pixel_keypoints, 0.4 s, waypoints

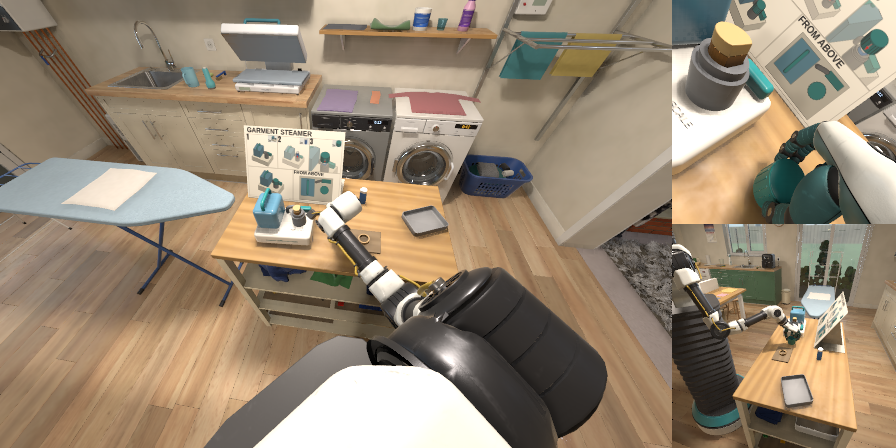R -9 4 854, 0 66 76, -24 -73 64, 42, tips 16 17 124, 24 73 125, 5 75 125, -10 43 56, -22 42 51. Base. Head -38 49. Camera 696, 0 -65 -76

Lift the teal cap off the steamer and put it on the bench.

R496471517499511521496498510t500529492i498487497m501484495r500499500l500500500 B500500500
